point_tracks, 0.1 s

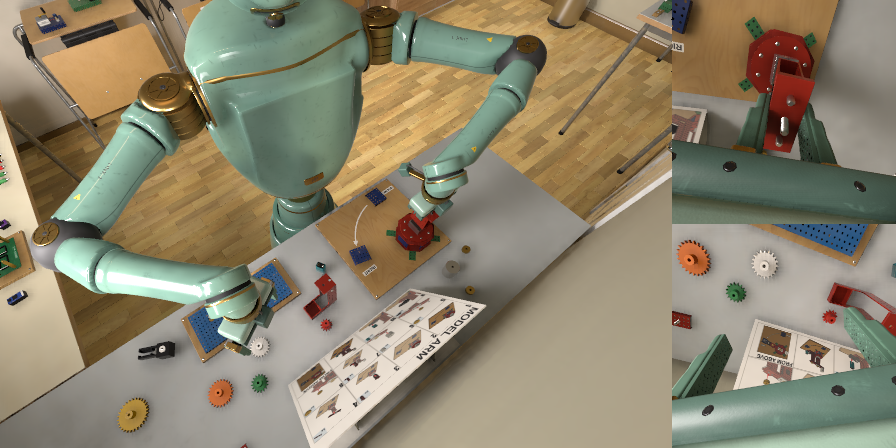R -159 204 671, 2 50 87, 36 -81 46, 110. L 233 -34 837, 8 32 94, 79 -60 14, 27. Base. Camera 913, -1 -49 -87
0: (243.1, 305.2, 0.566)
1: (243.0, 352.1, 0.641)
2: (272.4, 292.5, 0.700)
10: (434.7, 191.0, 0.724)
11: (431.5, 204.7, 0.840)
12: (417.8, 215.5, 0.834)
base: (0.000, 0.000, 0.000)

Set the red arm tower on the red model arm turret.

0: (243.1, 305.3, 0.566)
1: (243.0, 352.2, 0.641)
2: (272.4, 292.6, 0.700)
10: (435.2, 189.1, 0.726)
11: (430.4, 205.9, 0.840)
12: (419.7, 214.2, 0.834)
